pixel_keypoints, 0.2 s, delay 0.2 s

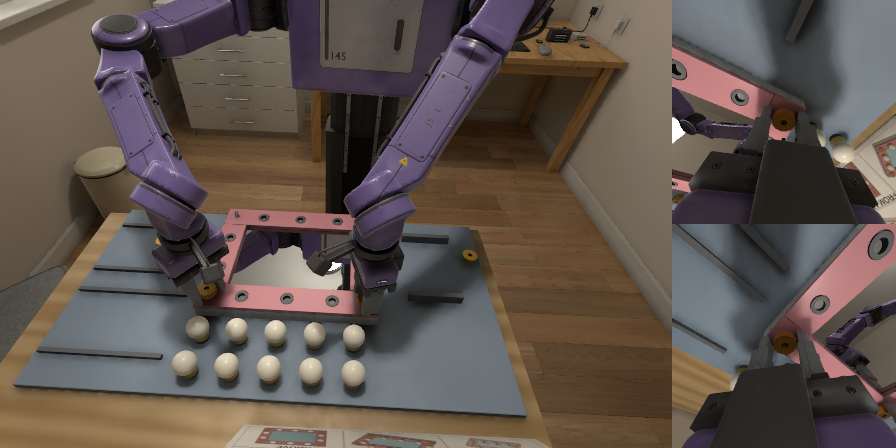R -224 112 615, -3 71 70, 66 -51 55, 36. L 52 125 612, -2 71 70, 24 68 -69, 36. Base. Camera 1398, 3 -72 -70

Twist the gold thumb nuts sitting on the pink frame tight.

R352525500360605508380584493 L536538500532621509525593491 B500500500
